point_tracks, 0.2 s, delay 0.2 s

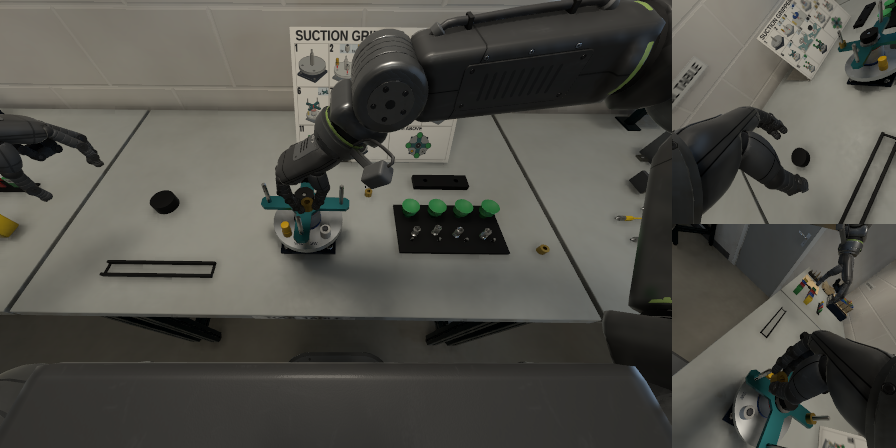R -47 -31 380, 1 54 84, -100 -2 2, 10, tips 13 25 105, 21 46 106, 6 50 106, -8 35 49, -18 35 44. L -398 -72 367, 0 54 84, -42 76 -49, 64, tips 12 -1 105, 20 -78 105, 5 -78 105, -9 -34 56, -18 -33 50. Base. Head 0 57. Camera 493, 0 -54 -84
0: (292.5, 138.2, 0.279)
1: (314.5, 202.9, 0.380)
2: (295.0, 202.6, 0.380)
3: (0.013, 0.025, 0.105)
4: (0.021, 0.046, 0.106)
5: (0.006, 0.050, 0.106)
6: (-0.008, 0.035, 0.049)
7: (-0.018, 0.035, 0.044)
10: (-33.5, 96.5, 0.266)
11: (39.2, 194.7, 0.347)
12: (93.2, 157.0, 0.388)
13: (0.012, -0.001, 0.105)
14: (0.020, -0.078, 0.105)
15: (0.005, -0.078, 0.105)
16: (-0.009, -0.034, 0.056)
17: (-0.018, -0.033, 0.050)
base: (0.000, 0.000, 0.000)
head: (0.001, 0.999)

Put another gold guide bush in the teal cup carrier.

0: (280.7, 147.5, 0.282)
1: (301.8, 209.2, 0.383)
2: (289.0, 209.2, 0.383)
3: (0.014, 0.035, 0.102)
4: (0.019, 0.042, 0.105)
5: (0.005, 0.045, 0.104)
7: (-0.018, 0.034, 0.044)
10: (-33.3, 96.3, 0.266)
11: (39.3, 194.8, 0.346)
12: (93.6, 156.8, 0.388)
14: (0.019, -0.078, 0.105)
